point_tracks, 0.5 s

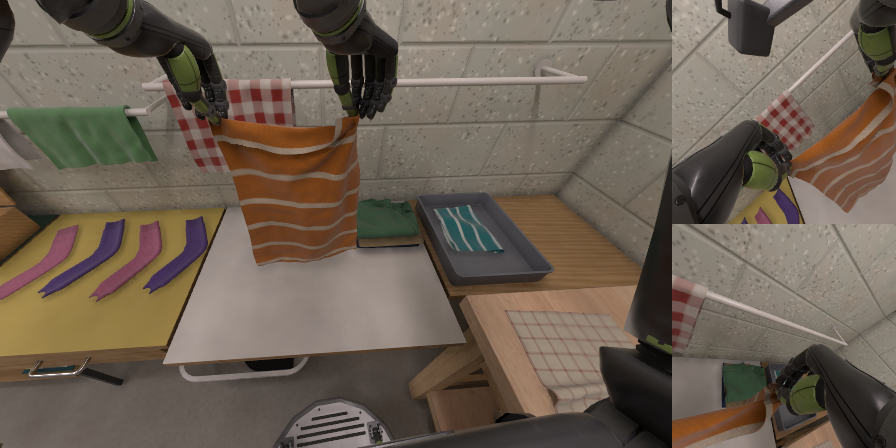R 29 -183 366, 9 59 80, 52 -71 47, 0, tips 16 45 122, 21 58 125, 4 54 124, -13 52 122, -28 54 110. L -183 -163 343, 1 57 82, -10 82 -57, 0, tips 16 -46 122, 21 -59 125, 4 -55 124, -12 -54 121, -27 -56 110. Base. Head -8 45. Camera 587, 0 -71 -71
0: (350.6, 9.5, 0.269)
1: (350.0, 112.6, 0.361)
2: (356.0, 106.7, 0.370)
3: (0.016, 0.045, 0.122)
4: (0.021, 0.058, 0.125)
5: (0.004, 0.054, 0.124)
6: (-0.013, 0.052, 0.122)
7: (-0.028, 0.054, 0.110)
10: (163.8, 8.3, 0.244)
11: (211.2, 118.9, 0.337)
12: (216.5, 111.7, 0.349)
13: (0.016, -0.046, 0.122)
14: (0.021, -0.059, 0.125)
15: (0.004, -0.055, 0.124)
16: (-0.012, -0.054, 0.121)
17: (-0.027, -0.056, 0.110)
base: (0.000, 0.000, 0.000)
head: (-0.139, 0.785)

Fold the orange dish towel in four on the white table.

0: (351.7, 9.6, 0.269)
1: (351.0, 112.8, 0.360)
2: (357.0, 106.8, 0.370)
3: (0.017, 0.057, 0.117)
4: (0.020, 0.047, 0.122)
5: (0.005, 0.051, 0.123)
10: (164.8, 8.2, 0.244)
11: (212.0, 119.1, 0.336)
12: (217.3, 111.8, 0.348)
13: (0.017, -0.057, 0.117)
14: (0.020, -0.049, 0.122)
15: (0.004, -0.054, 0.123)
base: (-0.049, 0.053, -0.060)
head: (-0.142, 0.786)
